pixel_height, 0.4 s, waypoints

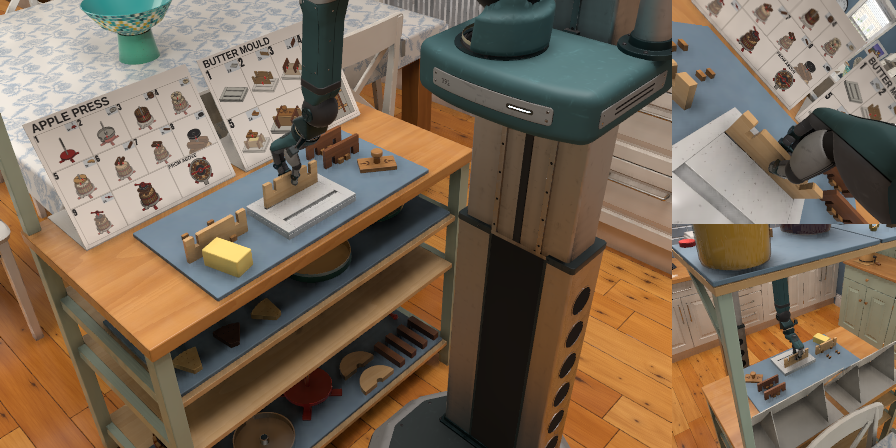R -146 884 1410, 5 100 2, -74 2 68, 5, tips 15 34 125, 22 54 125, 4 53 125. Base. Camera 961, -3 59 81, 100 4 0

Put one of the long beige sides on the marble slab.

R289178075500500500495t501517494i499493497m500494497 B500500500
